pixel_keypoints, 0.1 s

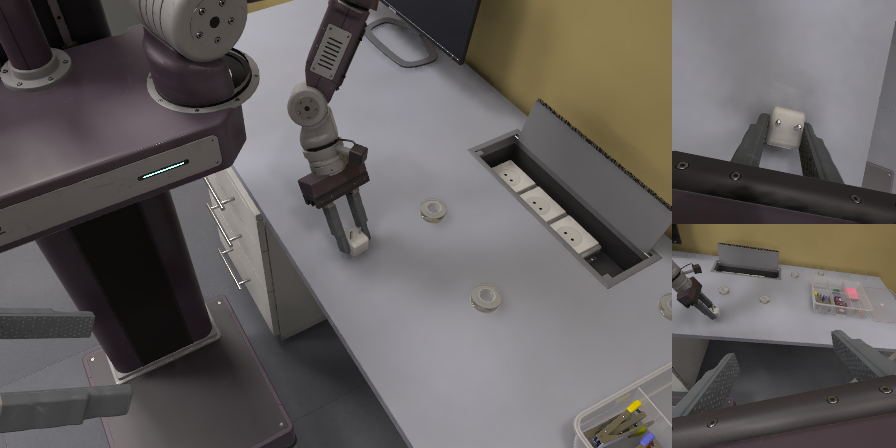R -214 120 530, 77 10 63, 56 39 -73, 110. L 32 28 1078, 30 86 41, -80 46 -39, 35. Camera 1620, 0 -64 -77

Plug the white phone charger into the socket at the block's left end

R119710500 L497423486508521489527503485
